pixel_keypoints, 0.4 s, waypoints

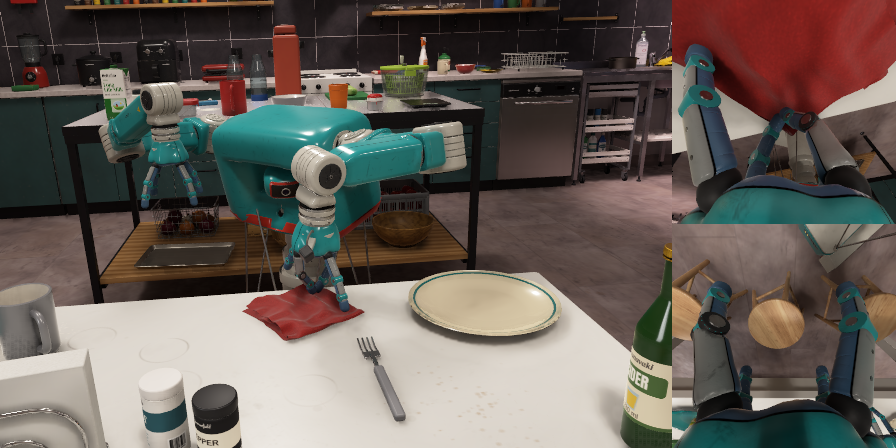R -366 -64 1285, 3 95 31, 78 17 -60, 126, tips 0 -73 123, 72 0 123, 0 72 123, -72 0 123. L -38 109 998, -5 92 40, -80 21 -57, 0, tips 0 3 124, 86 0 116, 0 -7 124, -84 0 117. Camera 426, -3 -95 -31

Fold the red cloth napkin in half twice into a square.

R331377500 L480502503473598503482593503t500495498i500500500m500507497r498500499
